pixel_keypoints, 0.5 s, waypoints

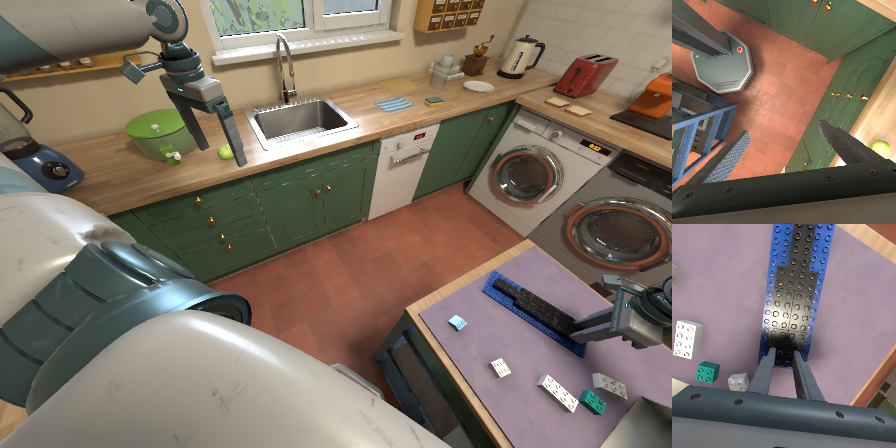R 636 280 583, 1 63 78, 69 -56 45, 30. L -289 -181 566, 0 63 77, -86 -39 32, 128. Base. Camera 1528, 0 -63 -78

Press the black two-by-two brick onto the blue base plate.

R781642520737666529738656505 L363317500366380500407405500 B500500500
